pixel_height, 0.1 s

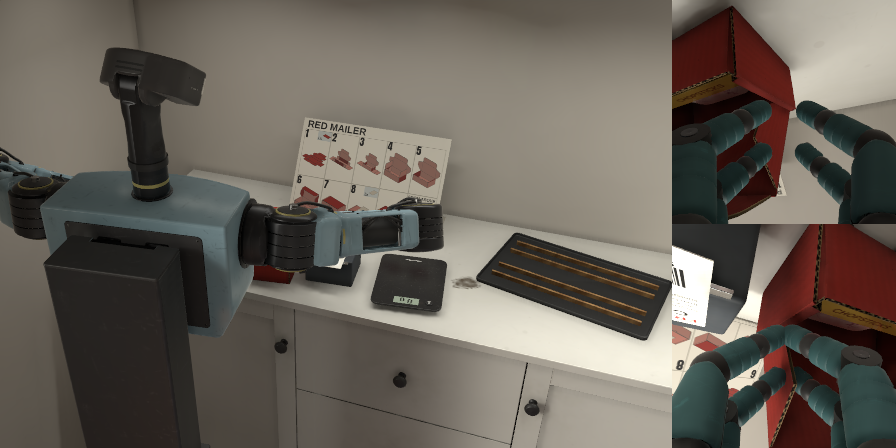R -95 951 1508, -10 64 76, -97 12 -23, 0, tips 19 -5 130, 19 6 130, -19 9 131, -19 -5 130. L -357 929 1533, 37 65 66, -80 -13 58, 17, tips 19 16 131, 19 -17 131, -19 -17 131, -19 17 131. Base. Camera 1056, 1 51 86, 100 -1 0

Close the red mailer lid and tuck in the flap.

R291241104500499499501t500512494i500480488m500477486r500522487 L185224131499502502504t500504500i500497500m500497500r500503500 B500500500
